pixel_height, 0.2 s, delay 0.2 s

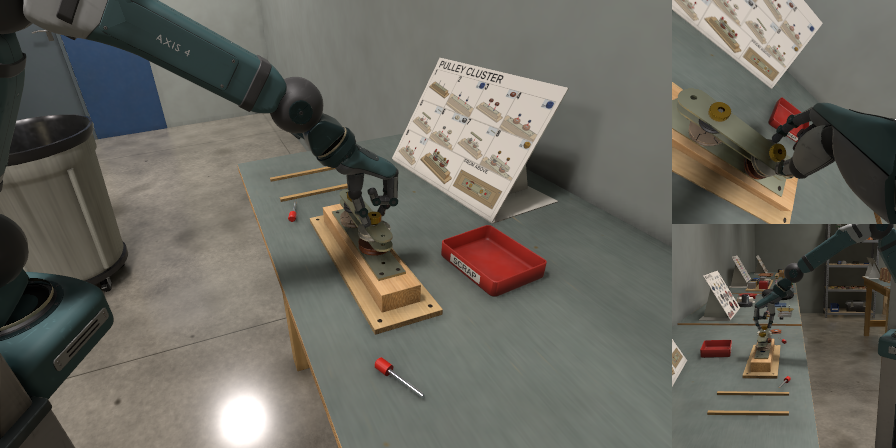R 39 373 650, 0 100 0, 97 0 25, 10, tips 2 30 124, 28 66 125, 7 44 71. Base. Camera 505, -3 51 86, 100 7 0

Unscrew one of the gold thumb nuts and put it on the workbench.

R372213132500500500498t514503499i487496499m500500500 B500500500
